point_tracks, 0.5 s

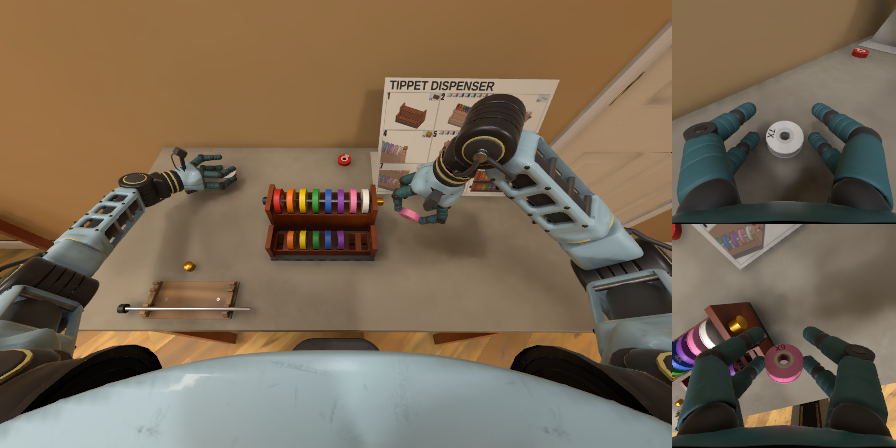R 170 -37 488, -10 35 93, 87 48 -9, 39, tips 19 -28 131, 19 28 131, -19 28 131, -19 -28 131. L -350 -175 705, 63 -41 66, 74 57 -35, 57, tips 19 37 131, 19 -37 131, -19 -36 131, -19 37 131. Base. Head 0 58. Camera 541, 0 -53 -85
0: (443.7, 175.8, 0.376)
1: (401.0, 199.4, 0.490)
2: (425.6, 212.4, 0.485)
3: (0.019, -0.028, 0.131)
4: (0.019, 0.028, 0.131)
5: (-0.019, 0.028, 0.131)
6: (-0.019, -0.028, 0.131)
10: (182.7, 178.1, 0.626)
11: (230.9, 173.6, 0.692)
12: (217.0, 161.7, 0.719)
13: (0.019, 0.037, 0.131)
14: (0.019, -0.037, 0.131)
15: (-0.019, -0.036, 0.131)
16: (-0.019, 0.037, 0.131)
base: (0.000, 0.000, 0.000)
head: (0.001, 1.014)

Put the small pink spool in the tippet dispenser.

0: (423.2, 187.1, 0.356)
1: (387.1, 205.8, 0.475)
2: (406.3, 227.5, 0.460)
5: (-0.019, 0.023, 0.130)
6: (-0.019, -0.023, 0.130)
10: (182.7, 178.1, 0.626)
11: (230.9, 173.6, 0.691)
12: (217.0, 161.6, 0.719)
15: (-0.019, -0.037, 0.131)
